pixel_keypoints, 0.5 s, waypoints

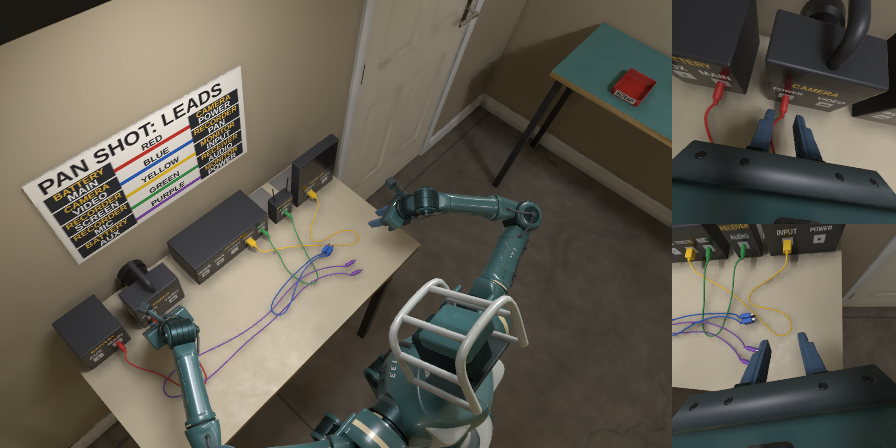R 122 -17 1429, -57 21 80, 48 -70 53, 38. L -465 260 1253, -53 5 85, 68 -57 46, 27. Base. Camera 1316, 10 -54 -83

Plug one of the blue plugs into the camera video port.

R528486504509506521526500510 L371702426374673439352691438 B500500500
